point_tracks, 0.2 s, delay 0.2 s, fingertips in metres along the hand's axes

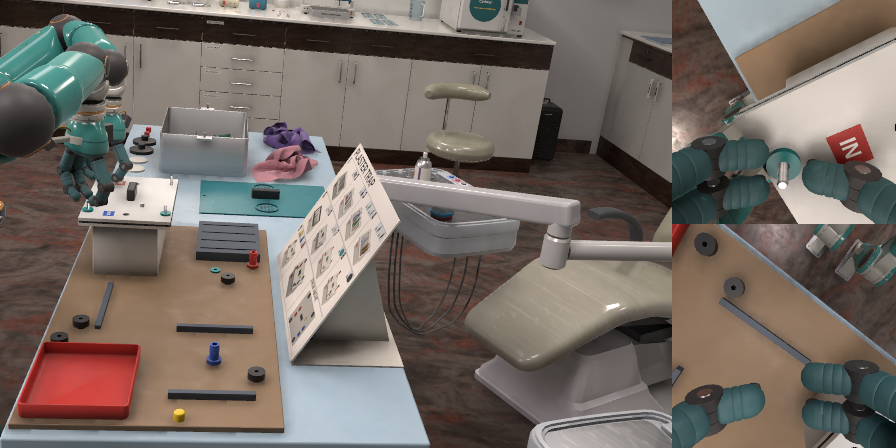R -421 -36 1392, -9 93 36, -72 -31 62, 19, tips 0 -19 130, 12 17 131, -12 17 131. L -484 -90 1699, -15 94 31, 91 25 -32, 17, tips 0 19 129, 12 -16 131, -12 -15 131. Base. Camera 720, 10 -92 -37
0: (85.7, 133.0, 1.350)
1: (93.0, 205.1, 1.380)
2: (80.6, 198.2, 1.405)
3 thumb: (0.000, -0.019, 0.130)
4 index: (0.012, 0.017, 0.131)
5 middle: (-0.012, 0.017, 0.131)
10: (104.4, 122.7, 1.662)
11: (108.1, 181.6, 1.693)
12: (93.3, 177.3, 1.705)
13 thumb: (0.000, 0.019, 0.129)
14 index: (0.012, -0.016, 0.131)
15 middle: (-0.012, -0.015, 0.131)
base: (0.000, 0.000, 0.000)

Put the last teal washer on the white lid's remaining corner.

0: (85.8, 133.0, 1.350)
1: (93.1, 205.1, 1.380)
2: (80.6, 198.2, 1.405)
10: (104.5, 119.3, 1.660)
11: (108.6, 178.4, 1.690)
12: (92.9, 173.9, 1.703)
14 index: (0.012, -0.017, 0.131)
15 middle: (-0.012, -0.018, 0.131)
